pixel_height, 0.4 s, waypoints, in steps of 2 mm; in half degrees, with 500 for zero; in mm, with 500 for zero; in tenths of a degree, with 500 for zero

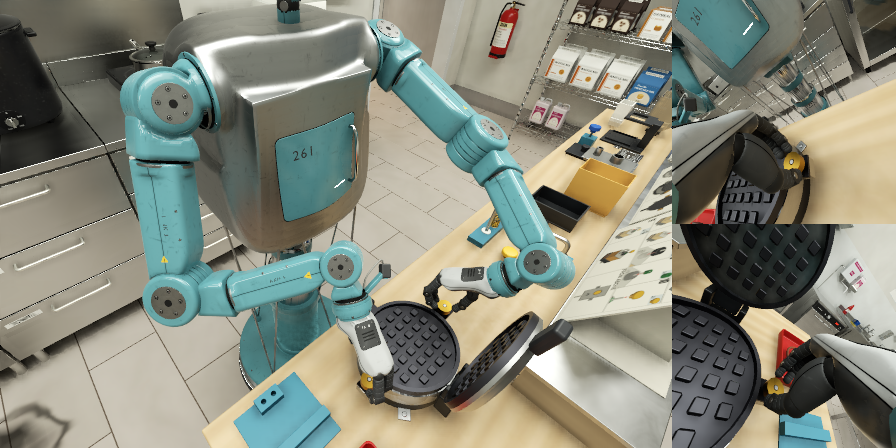R 84 600 259, 2 100 -7, 37 -7 -93, 28, tips 17 23 125, 21 65 125, 4 67 125. L 257 600 420, -6 100 2, 93 6 -35, 27, tips 15 -25 124, 21 -67 125, 4 -68 125. Base. Camera 1495, 3 67 74, 100 -4 0

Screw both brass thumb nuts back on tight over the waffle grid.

R370376448500398501513t498496500i500509500m500507500 L444302448500404500513t500507500i500493500m500494500 B500500500
